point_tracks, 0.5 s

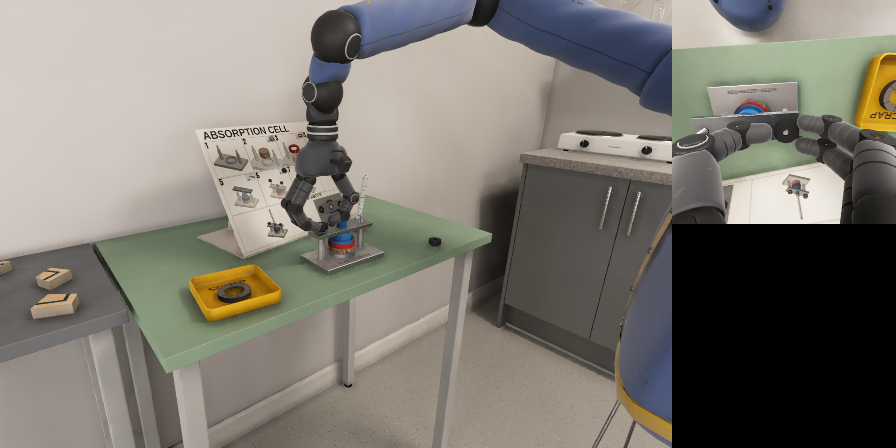R -28 5 821, -1 94 33, -85 16 -50, 28, tips 0 -25 158, 15 24 161, -15 25 161. Base. Camera 359, 1 -94 -33
0: (321.5, 167.9, 0.782)
1: (331.2, 223.4, 0.833)
2: (311.3, 227.2, 0.809)
3: (0.000, -0.025, 0.158)
4: (0.015, 0.024, 0.161)
5: (-0.015, 0.025, 0.161)
base: (0.000, 0.000, 0.000)

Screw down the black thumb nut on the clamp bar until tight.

0: (320.7, 167.2, 0.783)
1: (322.0, 220.8, 0.845)
2: (319.5, 228.6, 0.799)
3: (0.000, -0.026, 0.158)
4: (0.015, 0.025, 0.161)
5: (-0.015, 0.025, 0.160)
